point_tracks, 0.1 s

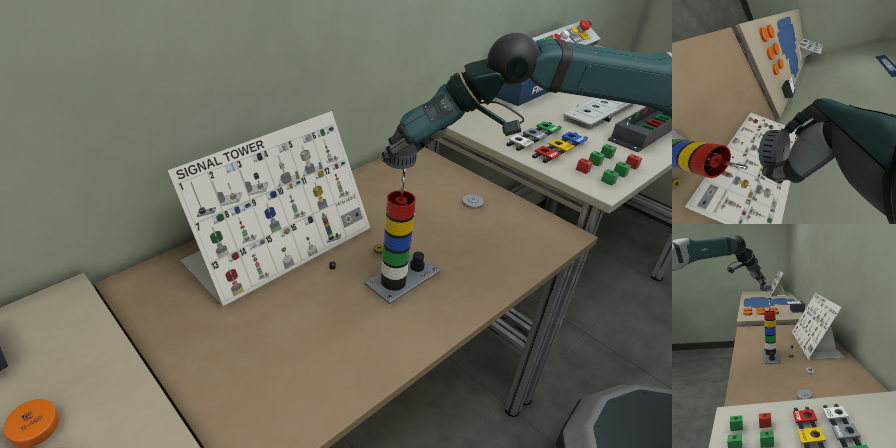R 115 -127 949, -31 36 88, -85 31 -43, 33, tips 15 13 124, 16 78 126, 6 45 63. Base. Camera 827, 1 -80 -61
0: (432.5, 113.9, 0.843)
1: (412.4, 147.1, 0.960)
2: (388.4, 154.7, 0.937)
3: (0.015, 0.013, 0.124)
4: (0.016, 0.078, 0.126)
5: (0.006, 0.045, 0.063)
base: (0.000, 0.000, 0.000)

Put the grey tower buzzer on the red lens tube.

0: (435.4, 112.5, 0.868)
1: (413.5, 145.9, 0.982)
2: (396.4, 150.9, 0.966)
3: (0.016, 0.029, 0.122)
4: (0.017, 0.062, 0.123)
